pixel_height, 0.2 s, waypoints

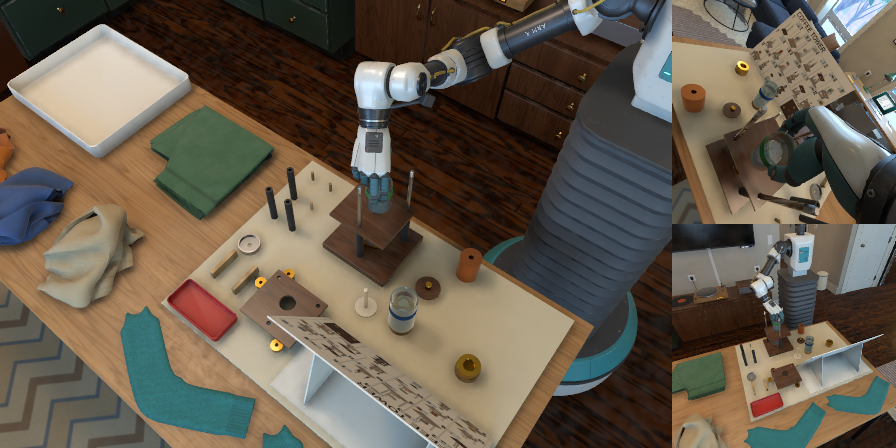R 59 968 756, 0 100 0, -7 0 -100, 50, tips 15 12 124, 24 77 125, 7 77 125, -10 42 56, -22 42 51. Base. Camera 1199, -3 83 56, 100 3 0

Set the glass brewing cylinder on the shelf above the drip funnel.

R377185229499500502485t502522497i498488498m500490498r500500501l501500500 B500500500
